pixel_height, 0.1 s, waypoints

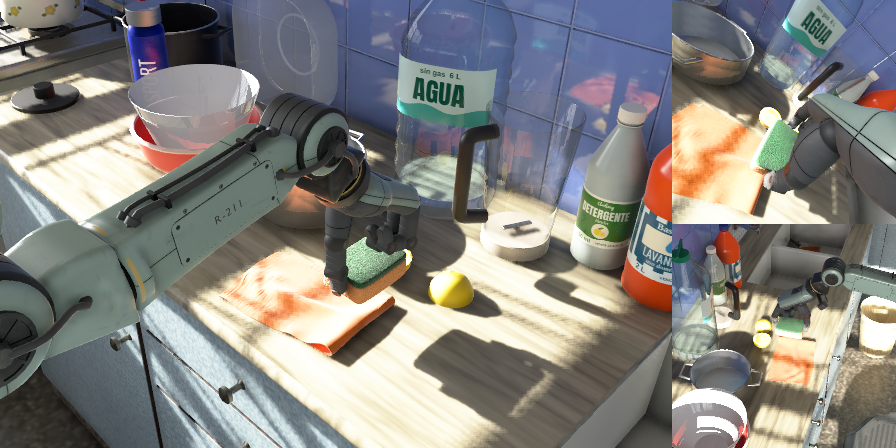R 40 556 746, 1 100 0, 67 0 74, 55, tips 19 6 148, 19 106 150, 8 52 86, -13 49 77. Camera 643, 0 55 83, 100 0 0

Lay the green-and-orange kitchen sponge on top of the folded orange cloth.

R345256088501503501496t500503500i500497500m500500500r500500499
